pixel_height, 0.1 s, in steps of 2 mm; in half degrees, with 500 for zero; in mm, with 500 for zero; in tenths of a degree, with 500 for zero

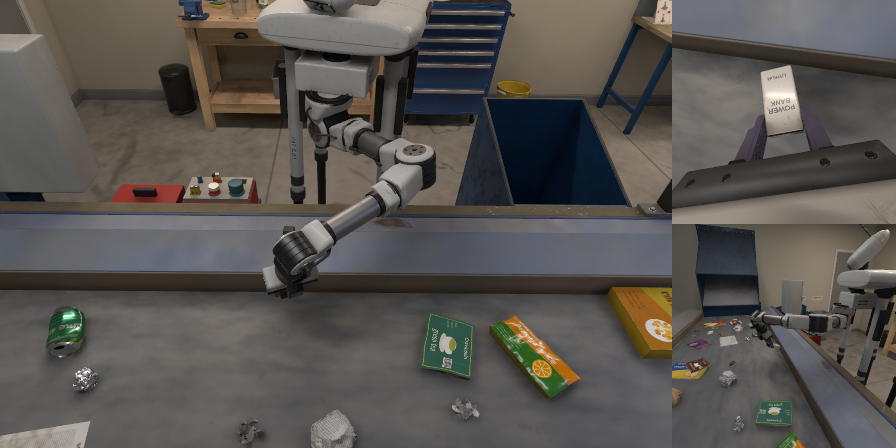R -104 764 630, -15 91 37, 93 0 37, 44. Base. Camera 1756, 1 67 75, 100 -1 0

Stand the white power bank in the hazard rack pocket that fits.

R285281502494520498490 B500500500
